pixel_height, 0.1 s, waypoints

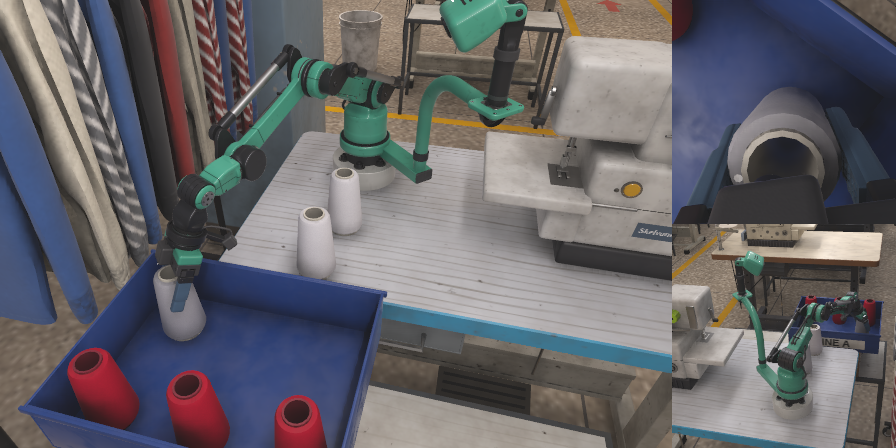R -262 556 537, -34 92 -20, -50 0 86, 54. Camera 610, -1 62 79, 100 1 0

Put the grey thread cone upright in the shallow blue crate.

R171290054500500500522
